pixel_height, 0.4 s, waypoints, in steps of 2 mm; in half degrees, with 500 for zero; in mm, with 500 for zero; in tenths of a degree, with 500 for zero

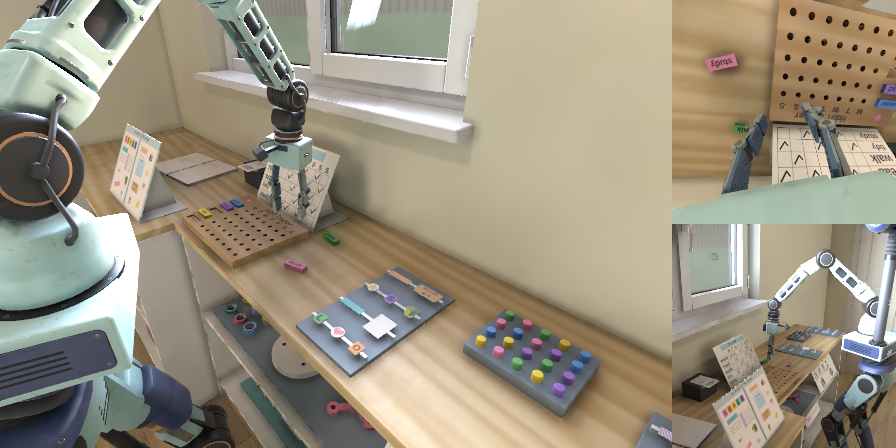R -127 420 873, -8 99 10, -88 -11 46, 62. Base. Camera 1281, -1 48 88, 100 2 0

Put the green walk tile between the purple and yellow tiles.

R331208430489553495500 B500500500
